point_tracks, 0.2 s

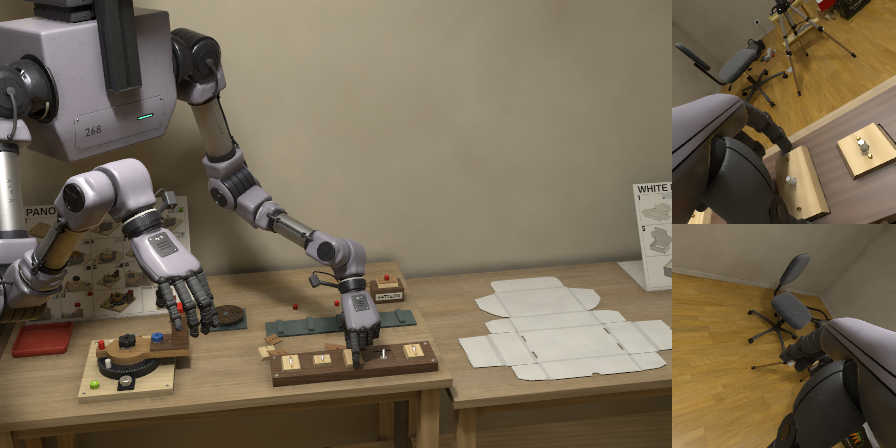R -239 138 1338, 3 92 38, 76 23 -61, 96, tips 15 -12 123, 26 105 124, 5 106 125, -16 106 122, -40 102 103. L 42 291 1902, 3 93 37, -26 -35 90, 48, tips 15 -3 124, 24 -86 126, 5 -45 63, -12 -42 56, -28 -40 51. Base. Camera 1879, -2 -92 -38
0: (176.2, 241.2, 1.292)
1: (160.4, 300.2, 1.373)
2: (208.1, 321.9, 1.303)
3: (0.015, -0.012, 0.123)
4: (0.026, 0.105, 0.124)
5: (0.005, 0.106, 0.125)
6: (-0.016, 0.106, 0.122)
7: (-0.040, 0.102, 0.103)
10: (352.7, 305.0, 1.858)
11: (349.5, 345.4, 1.933)
12: (358.0, 360.2, 1.872)
13: (0.015, -0.003, 0.124)
14: (0.024, -0.086, 0.126)
15: (0.005, -0.045, 0.063)
16: (-0.012, -0.042, 0.056)
17: (-0.028, -0.040, 0.051)
base: (0.000, 0.000, 0.000)

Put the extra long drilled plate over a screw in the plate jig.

0: (176.1, 241.2, 1.292)
1: (160.3, 300.2, 1.374)
2: (208.0, 321.9, 1.303)
10: (352.4, 304.6, 1.858)
11: (349.2, 344.8, 1.934)
12: (357.9, 360.0, 1.872)
13: (0.015, -0.001, 0.124)
15: (0.005, -0.044, 0.063)
17: (-0.027, -0.039, 0.051)
